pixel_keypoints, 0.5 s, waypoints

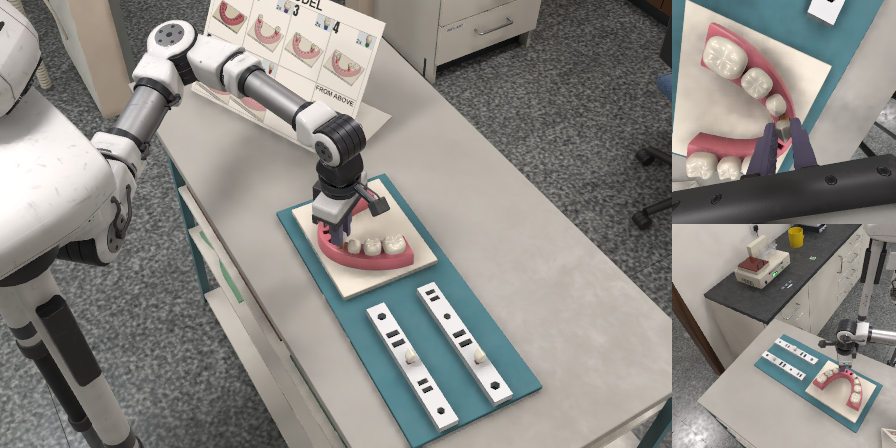R 8 18 1353, 1 66 75, -48 67 -57, 17. Base. Camera 1121, -1 -65 -76

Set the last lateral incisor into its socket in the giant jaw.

R503451508509512506500529508 B500500500
